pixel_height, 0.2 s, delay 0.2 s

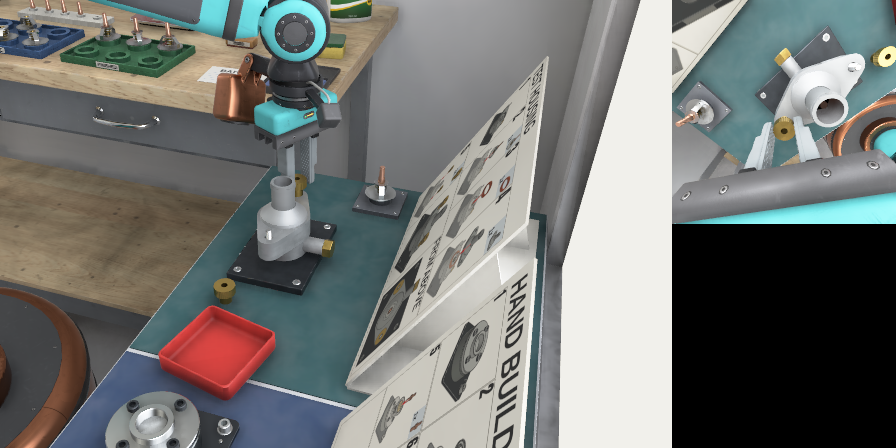R -43 471 784, 0 100 0, -71 0 -70, 26. Camera 569, 1 57 82, 100 -3 0

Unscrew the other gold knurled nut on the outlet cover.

R297176097499434501474
